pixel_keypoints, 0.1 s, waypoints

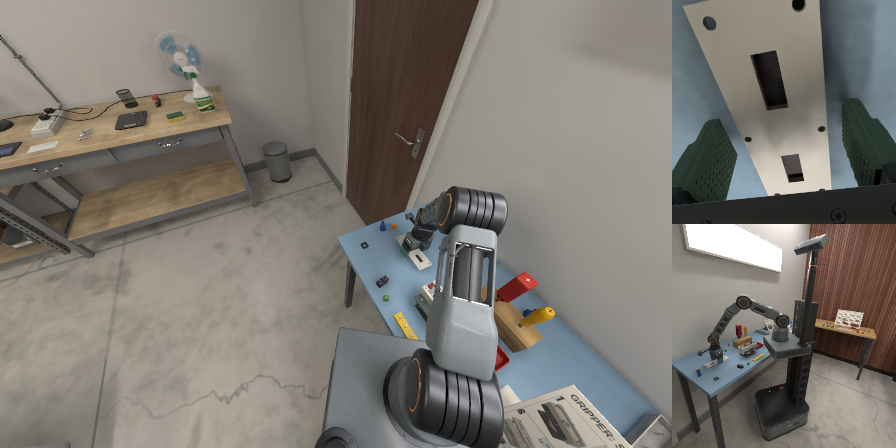R 317 103 915, 0 63 77, 92 -31 25, 80. Base. Camera 1617, 0 -63 -77

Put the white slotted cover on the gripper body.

R585509499570540505582532494 B500500500
